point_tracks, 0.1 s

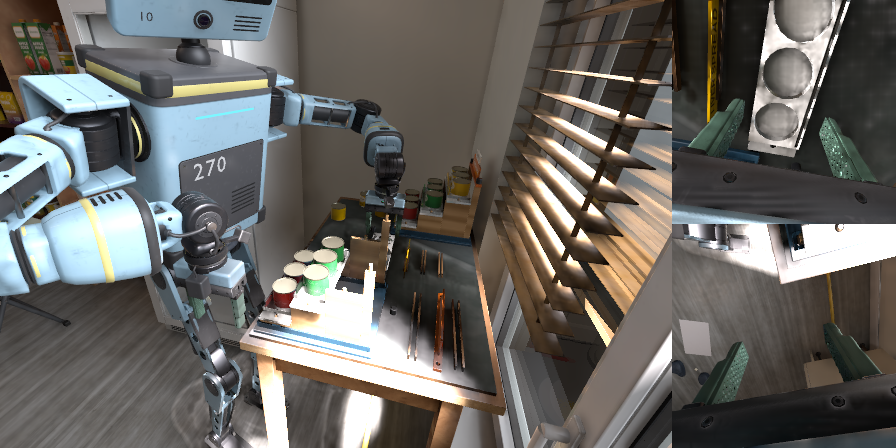R -221 173 619, -1 88 47, 96 14 -24, 77. L 142 22 998, -2 89 46, -96 -14 24, 77. Base. Camera 551, 2 -89 -46
0: (207.4, 261.8, 0.562)
1: (196.1, 309.1, 0.630)
2: (241.0, 319.7, 0.607)
10: (385.0, 193.7, 0.943)
11: (366.1, 228.0, 1.010)
12: (397.6, 232.5, 0.987)
base: (0.000, 0.000, 0.000)

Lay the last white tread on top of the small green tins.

0: (207.5, 261.7, 0.563)
1: (196.2, 309.0, 0.630)
2: (241.0, 319.6, 0.607)
10: (384.8, 195.4, 0.945)
11: (365.8, 229.5, 1.012)
12: (397.4, 234.1, 0.989)
